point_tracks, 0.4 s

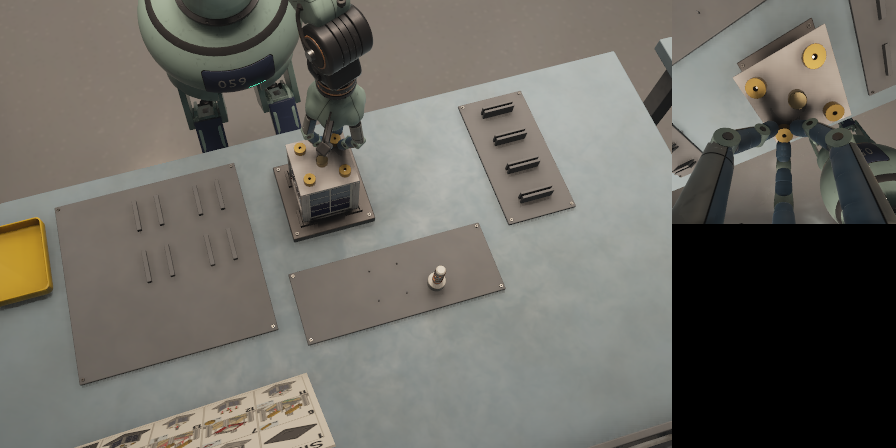R -2 -144 1165, -1 41 91, -76 -60 26, 16, tips 0 -16 146, 15 8 147, -14 7 146. Base. Camera 1136, 0 -41 -91
0: (334.8, 94.7, 1.055)
1: (342.3, 142.5, 1.160)
2: (325.9, 130.1, 1.169)
3: (0.000, -0.016, 0.146)
4: (0.015, 0.008, 0.147)
5: (-0.014, 0.007, 0.146)
base: (0.000, 0.000, 0.000)

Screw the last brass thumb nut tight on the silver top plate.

0: (334.4, 91.6, 1.048)
1: (346.5, 134.8, 1.157)
2: (321.8, 132.8, 1.158)
3: (0.000, -0.018, 0.146)
4: (0.017, 0.009, 0.146)
5: (-0.016, 0.009, 0.146)
